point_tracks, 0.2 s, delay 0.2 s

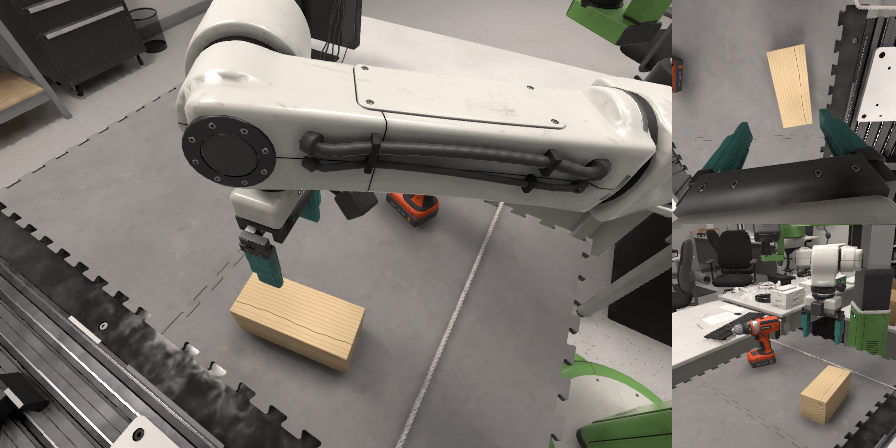R -56 22 400, 0 61 79, -38 73 -56, 94. Camera 574, 0 -60 -80
0: (276.3, 169.4, 0.304)
1: (309.5, 208.4, 0.432)
2: (267.2, 279.1, 0.368)

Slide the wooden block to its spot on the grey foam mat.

0: (277.5, 160.1, 0.298)
1: (311.1, 202.3, 0.425)
2: (268.2, 273.4, 0.361)
